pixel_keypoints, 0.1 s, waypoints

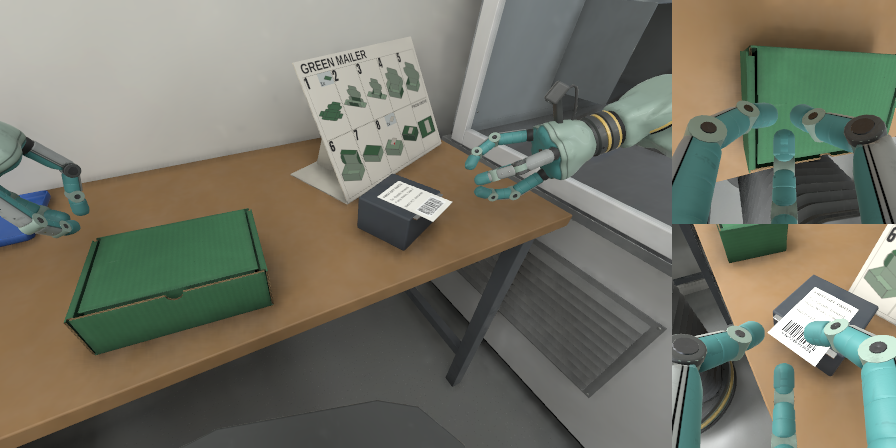R 231 -75 507, -90 34 28, 23 -19 95, 36, tips 0 -26 147, 23 13 147, -22 13 147. L -344 -10 408, 22 53 82, 53 -77 36, 13, tips 0 14 146, 13 -7 147, -13 -7 147. Base. Camera 407, 0 -78 -62

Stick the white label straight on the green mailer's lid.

R723386506645433501637431510t500501500i499499500m501499500 L131386501242475499222500503t500501500i500500500m499499500 B499500500
